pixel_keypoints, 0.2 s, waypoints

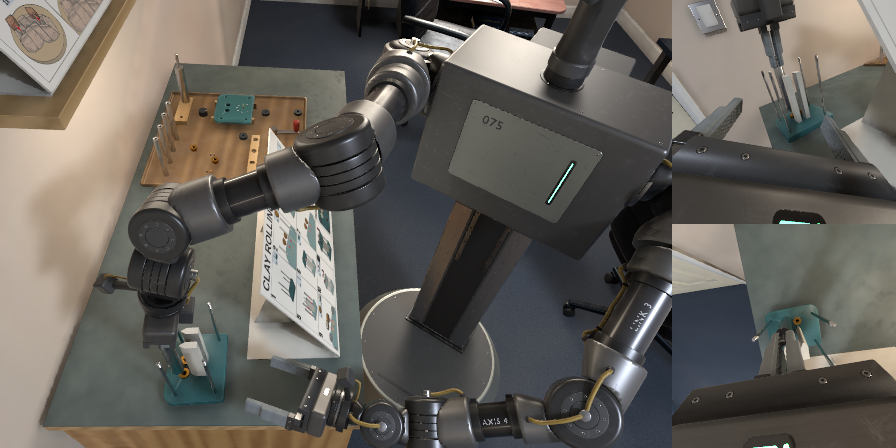R -291 192 780, -26 64 73, -12 -77 63, 7. L -122 277 800, -95 -28 14, 22 -31 92, 110. Base. Camera 920, 7 -64 -77

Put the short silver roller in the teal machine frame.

R330613501330675504332659498 L494769500 B500500499
